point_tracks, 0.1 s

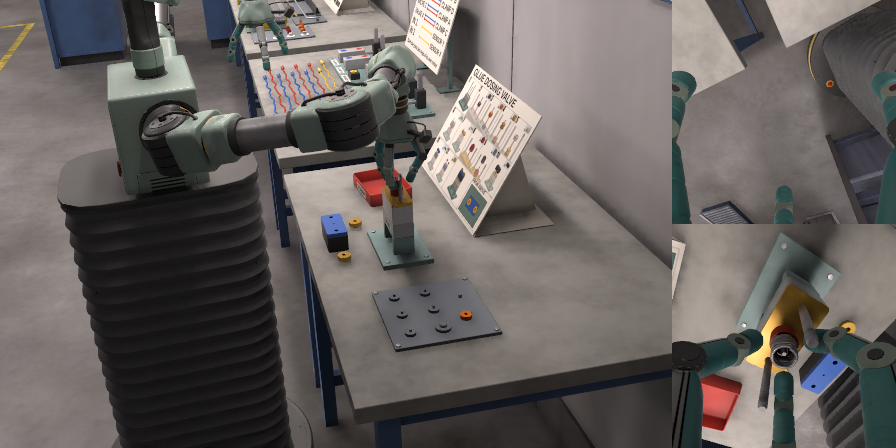R 128 -97 1697, 7 89 45, -98 14 -12, 39, tips 0 -28 146, 24 14 146, -24 13 146. L -192 -427 2057, 7 89 45, 25 42 -87, 142, tips 0 82 147, 71 -41 147, -71 -41 147. Base. Camera 864, -7 -89 -45
0: (393.2, 123.1, 1.642)
1: (409.1, 175.0, 1.700)
2: (381.9, 178.8, 1.693)
3: (0.000, -0.028, 0.146)
4: (0.024, 0.014, 0.146)
5: (-0.024, 0.013, 0.146)
10: (254.3, 8.9, 2.003)
11: (265.5, 64.1, 1.987)
12: (254.6, 48.9, 2.128)
13: (0.000, 0.082, 0.147)
14: (0.071, -0.041, 0.147)
15: (-0.071, -0.041, 0.147)
base: (0.000, 0.000, 0.000)

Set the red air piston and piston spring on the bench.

0: (393.3, 133.0, 1.652)
1: (409.4, 184.1, 1.710)
2: (382.1, 188.1, 1.703)
4: (0.024, 0.014, 0.147)
5: (-0.024, 0.014, 0.147)
10: (254.4, 8.9, 2.003)
11: (265.6, 64.2, 1.987)
12: (254.7, 48.9, 2.128)
